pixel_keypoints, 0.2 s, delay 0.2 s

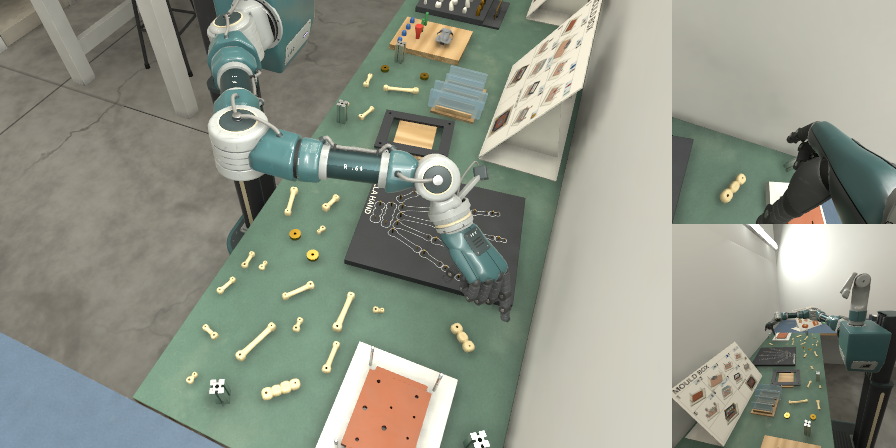R 237 122 813, 1 78 62, 66 46 -59, 72, tips 15 -12 123, 16 106 124, 6 44 74, -10 40 66, -22 39 60. Base. Camera 877, -1 -60 -80

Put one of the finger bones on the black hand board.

R651561483617589507653654507t500500500i500500500m500499500r500500500l500500500 B500500500
